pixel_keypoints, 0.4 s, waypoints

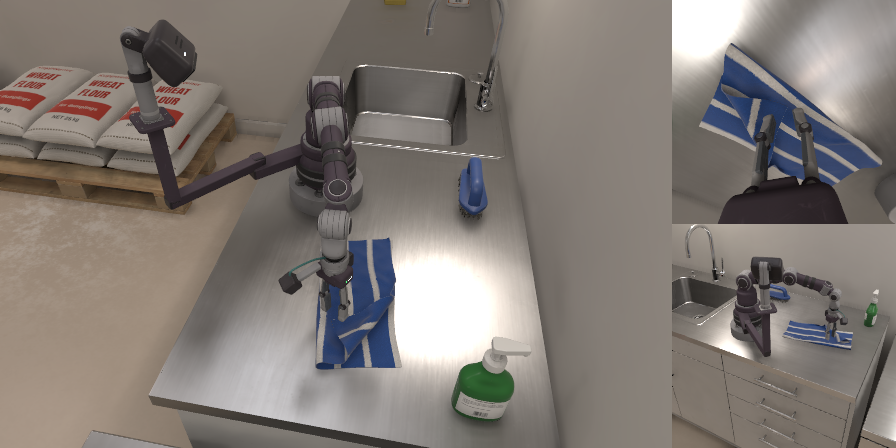R -3 142 835, 0 75 66, -79 -40 45, 24. Camera 705, 1 -75 -66

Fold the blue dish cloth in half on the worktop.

R493563527506645521484625524
